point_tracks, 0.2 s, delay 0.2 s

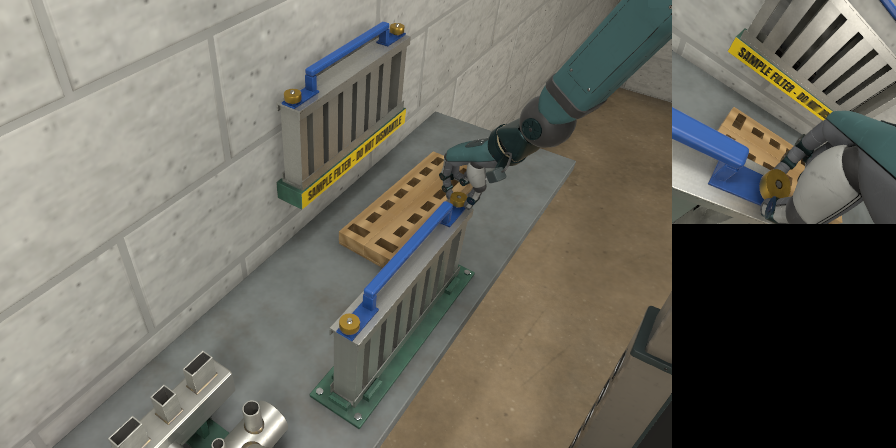R 218 -47 1011, 0 74 67, -62 -53 58, 11, tips 12 29 124, 18 66 125, 6 44 70. Base. Camera 844, 0 -74 -67
0: (469.3, 139.4, 0.931)
1: (465.2, 201.0, 1.002)
2: (451.9, 192.1, 1.020)
3: (0.012, 0.029, 0.124)
4: (0.018, 0.066, 0.125)
5: (0.006, 0.044, 0.070)
base: (0.000, 0.000, 0.000)

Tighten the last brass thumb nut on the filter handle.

0: (469.6, 139.4, 0.930)
1: (467.1, 202.2, 0.999)
2: (450.7, 191.1, 1.022)
3: (0.014, 0.023, 0.124)
4: (0.016, 0.070, 0.125)
